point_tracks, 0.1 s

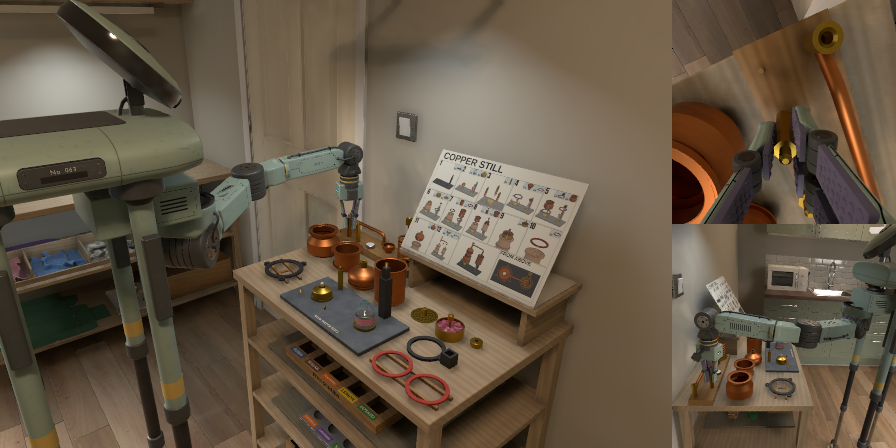R 46 -3 1692, 0 93 37, 97 -10 23, 13. Base. Camera 715, 0 -93 -38
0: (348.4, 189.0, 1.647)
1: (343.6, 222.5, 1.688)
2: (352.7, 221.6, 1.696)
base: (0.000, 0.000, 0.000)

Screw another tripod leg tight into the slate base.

0: (348.2, 180.9, 1.634)
1: (344.1, 214.8, 1.676)
2: (351.9, 214.1, 1.682)
